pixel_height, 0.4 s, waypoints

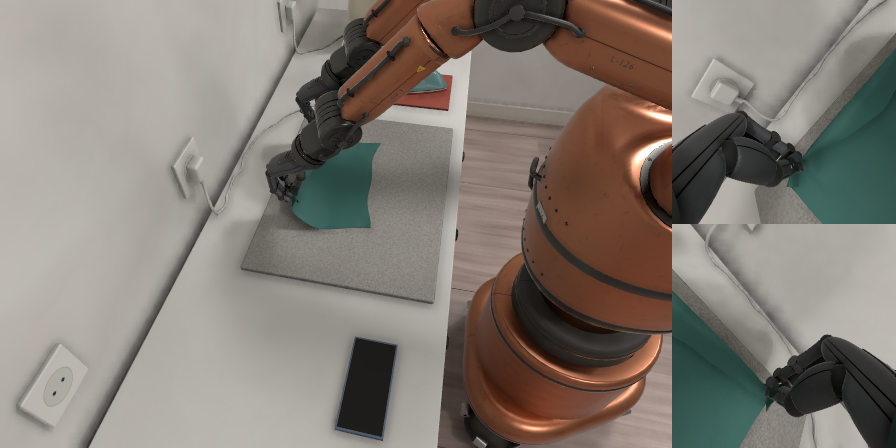R -71 649 822, 0 100 -1, -97 0 23, 0, tips 12 29 103, 18 36 103, 3 36 104, -11 38 102. L -109 652 623, 1 100 -1, 97 -1 -22, 0, tips 12 -31 104, 18 -38 104, 4 -37 105, -11 -38 102. Camera 730, -2 77 64, 100 3 0

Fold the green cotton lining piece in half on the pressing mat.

R328126077500500501500t504525488i498486492m501494496r500500500 L307193075500500500500t505469483i496516491m501508495r500500500
